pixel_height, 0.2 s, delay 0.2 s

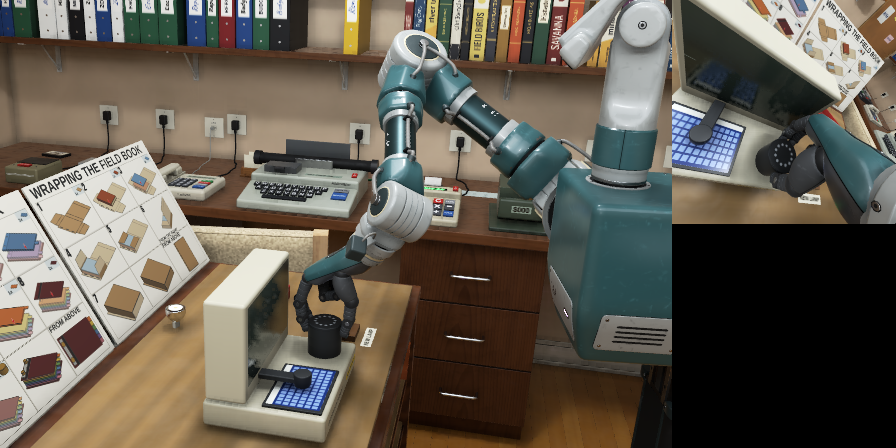R 2 482 962, 1 100 0, -89 1 46, 43, tips 13 18 124, 23 78 126, 5 76 125, -9 40 60, -21 40 54. Camera 579, 1 31 95, 100 -3 0

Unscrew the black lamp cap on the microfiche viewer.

R325325097499408501486t503507499i500492499m501495499r499501498l500501498
